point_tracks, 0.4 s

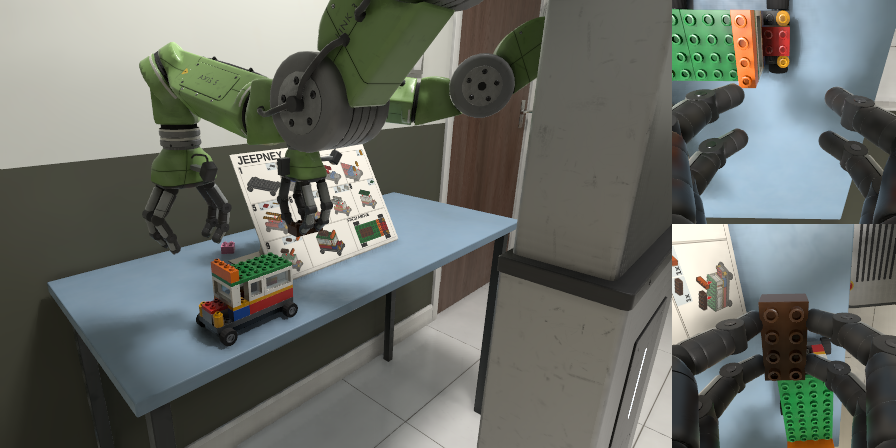R -62 -2 851, 1 95 32, 64 24 -73, 25, tips 18 -20 146, 18 21 146, -18 21 146, -18 -20 146. L -239 22 710, -1 95 32, -73 22 -65, 55, tips 18 35 146, 18 -35 147, -18 -35 146, -18 35 146. Base. Camera 413, 0 -95 -31
0: (301.8, 161.9, 0.813)
1: (297.1, 219.3, 0.868)
2: (310.4, 224.8, 0.835)
3: (0.018, -0.020, 0.146)
4: (0.018, 0.021, 0.146)
5: (-0.018, 0.021, 0.146)
6: (-0.018, -0.020, 0.146)
10: (182.5, 164.4, 0.671)
11: (168.1, 241.9, 0.685)
12: (211.0, 231.2, 0.734)
13: (0.018, 0.035, 0.146)
14: (0.018, -0.035, 0.147)
15: (-0.018, -0.035, 0.146)
16: (-0.018, 0.035, 0.146)
base: (0.000, 0.000, 0.000)

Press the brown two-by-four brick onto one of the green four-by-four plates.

0: (293.2, 164.5, 0.795)
1: (291.0, 224.0, 0.843)
2: (300.3, 227.7, 0.822)
3: (0.018, 0.002, 0.136)
4: (0.018, -0.011, 0.131)
5: (-0.018, -0.010, 0.132)
6: (-0.018, 0.010, 0.132)
10: (158.2, 163.3, 0.652)
11: (140.5, 243.7, 0.663)
12: (192.3, 231.2, 0.718)
13: (0.018, 0.041, 0.146)
14: (0.018, -0.041, 0.147)
15: (-0.018, -0.041, 0.146)
16: (-0.018, 0.041, 0.146)
